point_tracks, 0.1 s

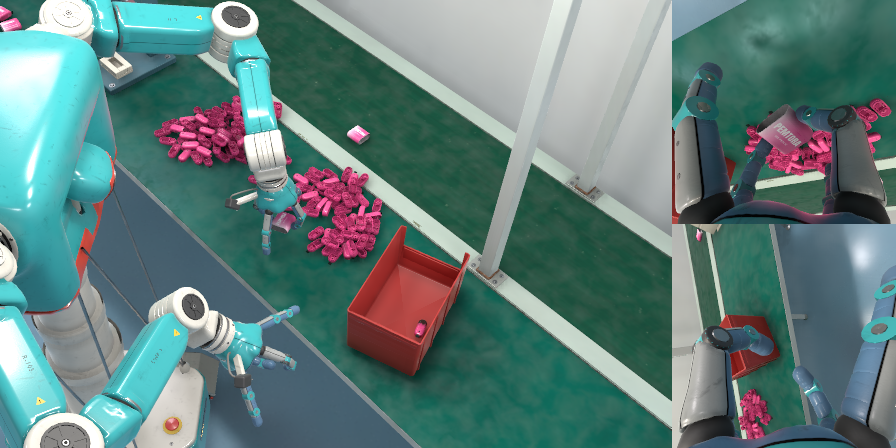R -89 235 1342, 69 46 56, -66 10 74, 30, tips 0 -22 111, 96 0 108, 0 22 111, -96 0 108. L -109 -5 1658, 9 60 79, -92 -25 29, 36, tips 0 25 123, 76 0 121, 0 -25 123, -79 0 121. Camera 1376, 3 -63 -77
0: (225.4, 337.9, 1.276)
1: (290.7, 366.6, 1.324)
2: (271.9, 365.6, 1.361)
3: (0.000, -0.022, 0.111)
4: (0.096, 0.000, 0.108)
5: (0.000, 0.022, 0.111)
6: (-0.096, 0.000, 0.108)
10: (272.2, 182.5, 1.563)
11: (268.9, 217.1, 1.666)
12: (293.8, 223.8, 1.650)
13: (0.000, 0.025, 0.123)
14: (0.076, 0.000, 0.121)
15: (0.000, -0.025, 0.123)
16: (-0.079, 0.000, 0.121)

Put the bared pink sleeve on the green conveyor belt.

0: (225.4, 337.7, 1.276)
1: (290.6, 366.4, 1.324)
2: (271.8, 365.5, 1.361)
4: (0.096, 0.000, 0.109)
10: (265.1, 158.8, 1.583)
11: (271.7, 196.0, 1.683)
12: (289.9, 198.0, 1.670)
13: (0.000, 0.017, 0.120)
14: (0.076, 0.000, 0.122)
15: (0.000, -0.014, 0.119)
16: (-0.078, 0.000, 0.121)
